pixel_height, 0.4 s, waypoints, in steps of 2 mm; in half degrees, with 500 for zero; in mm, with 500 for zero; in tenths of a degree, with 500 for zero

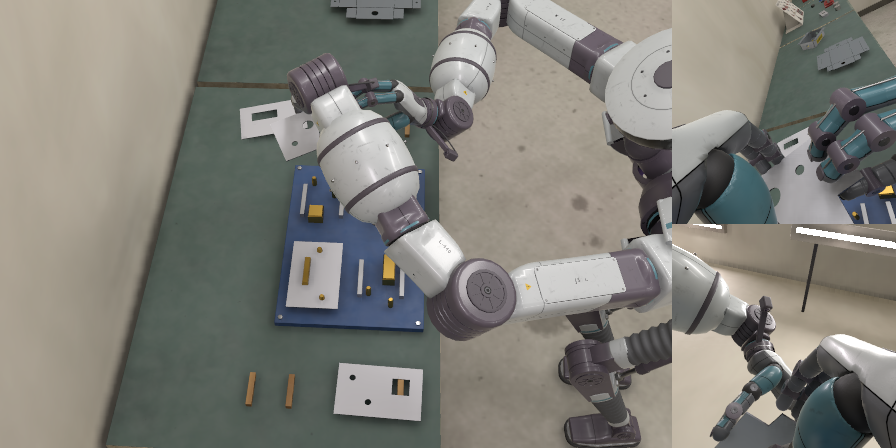R -9 1163 1135, -94 5 -33, -5 -100 1, 39, tips 21 29 153, 30 88 154, 6 89 154. L -82 1167 1121, 1 100 0, 34 0 -94, 106, tips 21 5 153, 30 -120 155, 6 -121 155. Base. Camera 2342, -3 80 60, 100 4 0

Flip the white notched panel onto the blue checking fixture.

R337122589500500500481t500508500i500491500m500491500 L315124588500500500485t500486502i500510501m500503501 B500501500
